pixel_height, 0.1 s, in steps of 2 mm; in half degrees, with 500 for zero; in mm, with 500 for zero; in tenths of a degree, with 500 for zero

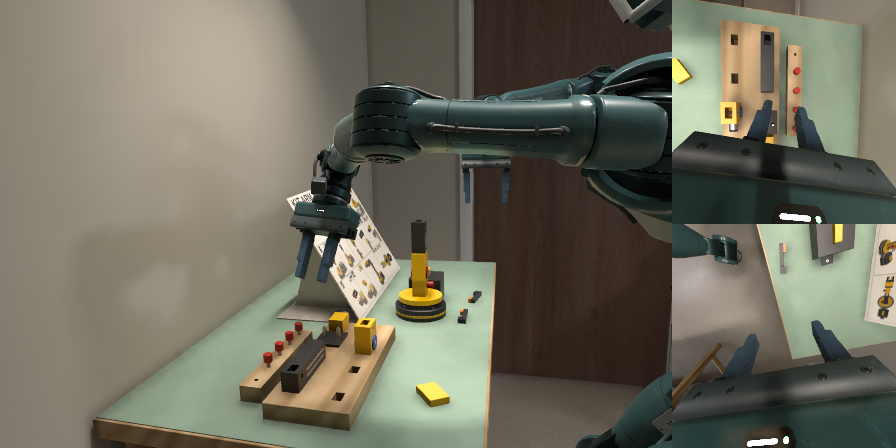R 350 182 1218, 0 100 0, -95 0 31, 74. L -54 244 854, -28 88 -39, -87 -7 48, 33. Base. Camera 1164, -1 18 98, 100 5 0

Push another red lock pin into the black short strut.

R485197491 L289291449485503505500 B500500500
